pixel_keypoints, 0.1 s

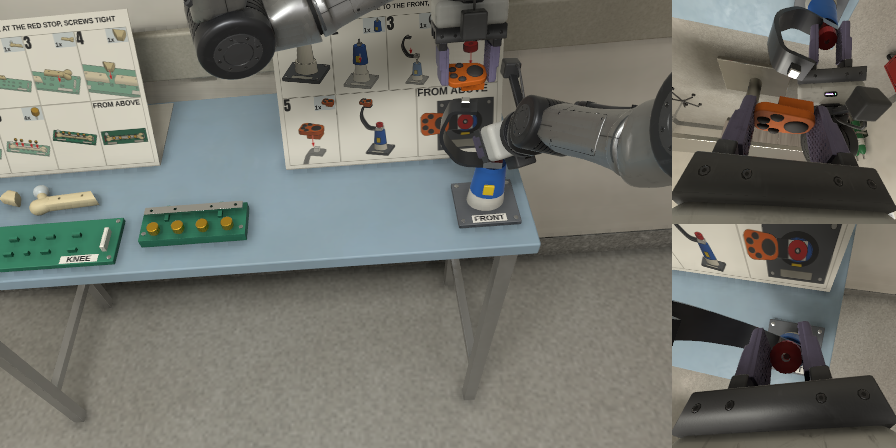R 257 -134 947, -15 -1 99, 94 -31 14, 31. L 187 -218 825, 8 84 54, 100 -7 -5, 55. Camera 1637, -8 -60 -79

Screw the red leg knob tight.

R689361500636386498672370501 L632143500651270500606275499
